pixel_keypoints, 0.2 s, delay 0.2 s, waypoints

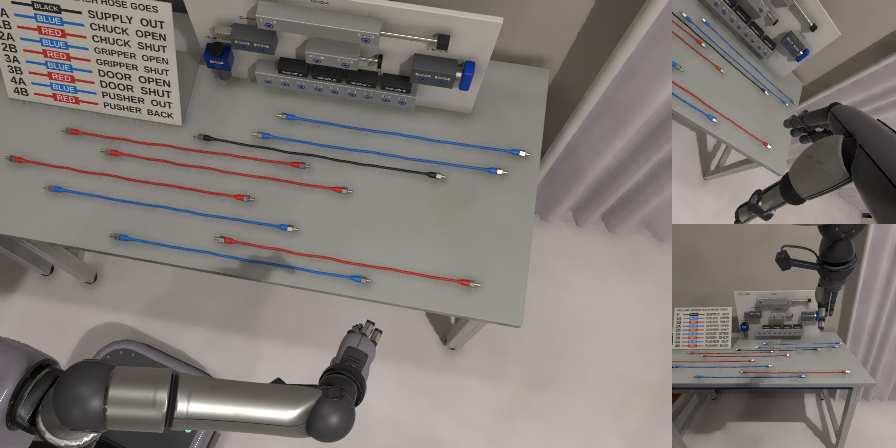R 22 207 1109, 2 30 95, 41 -87 27, 81, tips 13 -10 103, 18 89 104, 3 89 105, -11 90 102. Base. Camera 2281, -2 -30 -95

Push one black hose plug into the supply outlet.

R512683498 B507495507
